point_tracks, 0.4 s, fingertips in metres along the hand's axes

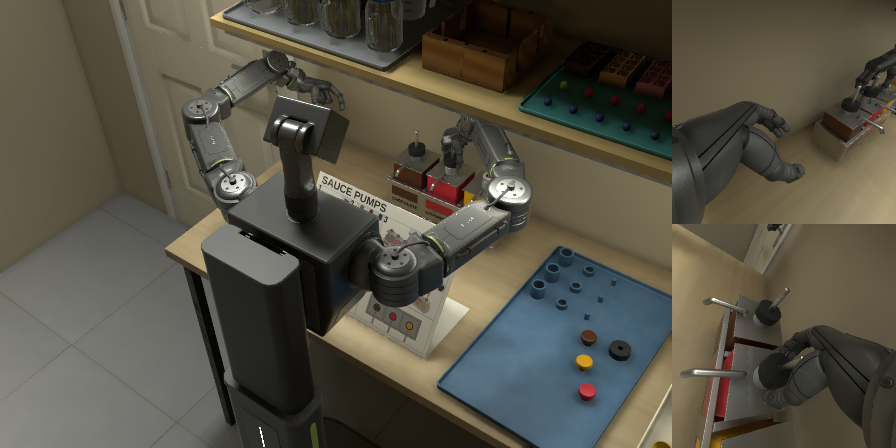R 305 -173 1969, 7 76 65, -32 -60 73, 54, tips 12 6 104, 20 72 105, 5 72 105, -9 34 55, -18 33 50. L -11 -315 2094, 44 89 11, -80 44 -42, 49, tips 13 -8 104, 20 -70 106, 5 -70 106, -8 -34 55, -18 -33 50. Base. Camera 1391, -6 -75 -66
0: (453.8, 117.8, 1.891)
1: (458.4, 164.4, 1.942)
2: (446.0, 149.2, 1.996)
3 thumb: (0.012, 0.006, 0.104)
4 index: (0.020, 0.072, 0.105)
5 middle: (0.005, 0.072, 0.105)
6 ring: (-0.009, 0.034, 0.055)
7 little: (-0.018, 0.033, 0.050)
10: (312.1, 70.0, 2.082)
11: (321.2, 114.3, 2.080)
12: (341.0, 104.9, 2.109)
13 thumb: (0.013, -0.008, 0.104)
14 index: (0.020, -0.070, 0.106)
15 middle: (0.005, -0.070, 0.106)
16 ring: (-0.008, -0.034, 0.055)
17 little: (-0.018, -0.033, 0.050)
base: (0.000, 0.000, 0.000)

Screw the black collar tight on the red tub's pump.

0: (454.1, 117.7, 1.890)
1: (462.1, 162.7, 1.947)
2: (441.8, 150.1, 1.992)
5 middle: (0.005, 0.073, 0.105)
7 little: (-0.018, 0.033, 0.049)
10: (312.1, 70.0, 2.082)
11: (321.1, 114.3, 2.081)
12: (340.9, 105.0, 2.109)
13 thumb: (0.013, -0.008, 0.105)
15 middle: (0.005, -0.070, 0.105)
17 little: (-0.018, -0.032, 0.050)
